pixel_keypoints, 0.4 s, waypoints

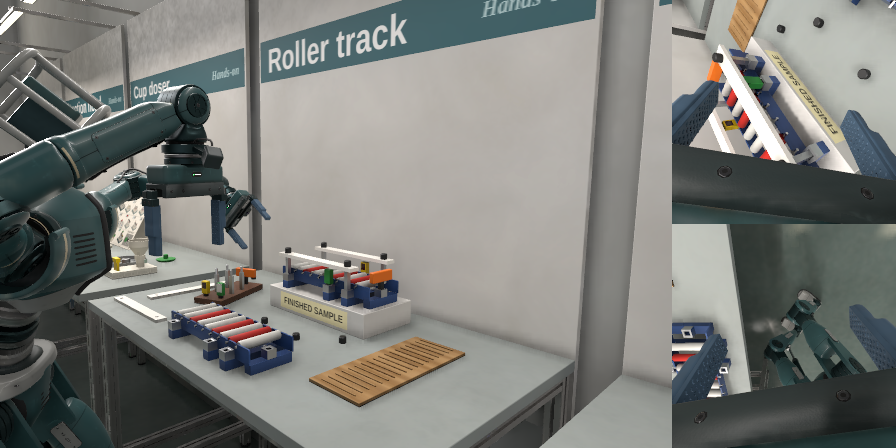R -232 29 764, -1 99 13, -56 10 -82, 110. L -239 21 1424, 62 70 -35, -61 71 34, 110. Base. Camera 468, 1 -99 -13

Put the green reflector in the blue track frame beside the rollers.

R350411500 L391457531388521557418501547 B500500500
